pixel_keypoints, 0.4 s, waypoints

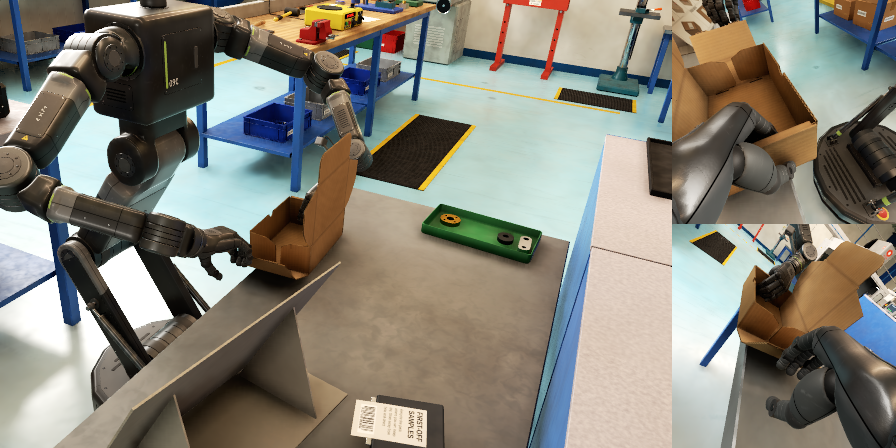R -233 91 1293, 16 72 67, 59 -61 52, 35, tips 15 21 124, 21 72 125, 4 72 125, -13 73 122, -28 75 109. L -90 -21 1652, -49 70 53, 40 -36 84, 4, tips 14 -37 123, 16 -56 125, 4 -57 122, -12 -62 120, -28 -85 110. Base. Camera 776, 8 -88 -46

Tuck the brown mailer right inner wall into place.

R376526505386594508401572503t501500500i500499500m500499500r500500500l500500500 L487442502467488499465490503t503476489i503518492m500500500r500501500l501499500 B500500500
